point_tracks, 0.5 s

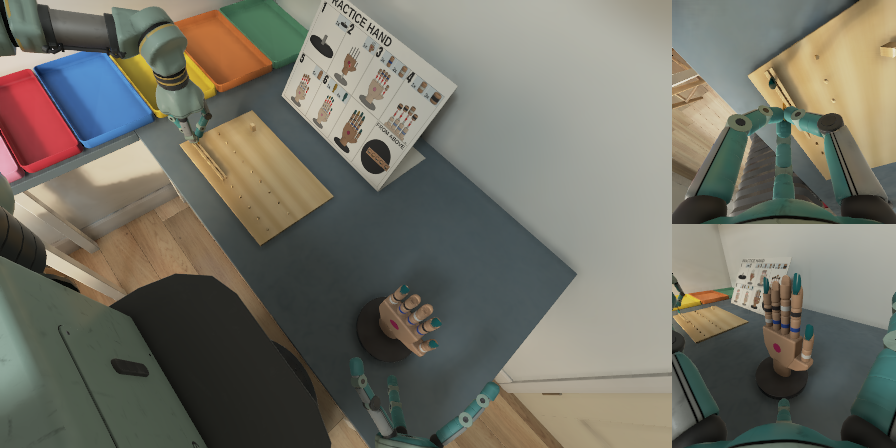R 117 222 497, 16 -87 48, 79 40 46, 142, tips 0 -109 127, 96 55 129, -96 55 129. L -338 -214 769, -11 46 88, 76 -53 38, 0, tips 0 8 146, 6 -5 146, -7 -4 146. Base. Camera 690, 11 -46 -88
0: (406.9, 461.9, 0.439)
1: (372.1, 356.2, 0.459)
2: (444.4, 376.6, 0.534)
3: (0.000, -0.109, 0.127)
4: (0.096, 0.055, 0.129)
5: (-0.096, 0.055, 0.129)
10: (177.6, 92.1, 0.663)
11: (197.5, 131.5, 0.772)
12: (189.7, 135.1, 0.765)
13: (0.000, 0.008, 0.146)
14: (0.006, -0.005, 0.146)
15: (-0.007, -0.004, 0.146)
base: (0.000, 0.000, 0.000)

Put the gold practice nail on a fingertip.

0: (406.8, 461.9, 0.439)
1: (372.1, 356.2, 0.459)
2: (444.4, 376.6, 0.534)
4: (0.095, 0.055, 0.129)
5: (-0.095, 0.055, 0.129)
10: (172.6, 65.9, 0.589)
11: (195.2, 113.6, 0.699)
12: (186.6, 117.4, 0.691)
13: (0.000, 0.000, 0.142)
14: (0.000, 0.002, 0.142)
15: (0.001, 0.004, 0.141)
